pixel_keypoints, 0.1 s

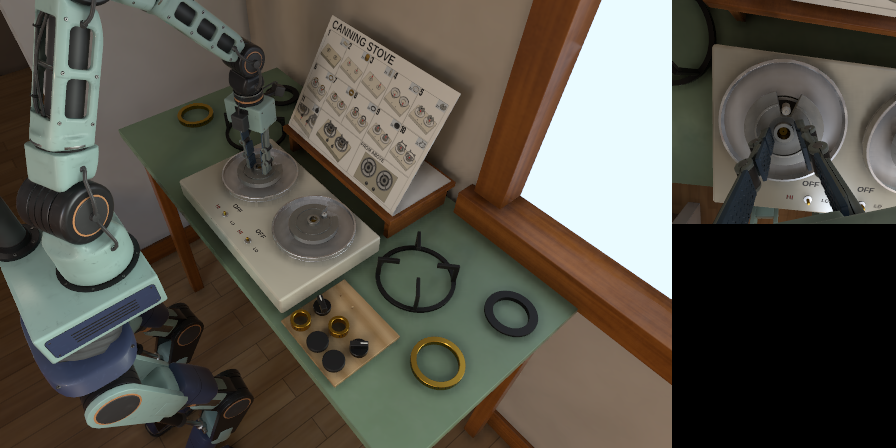R -189 -151 1183, -1 66 75, 87 37 -32, 34. Base. Camera 895, 1 -66 -75

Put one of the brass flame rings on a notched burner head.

R416344498411398499432411497 B500500500
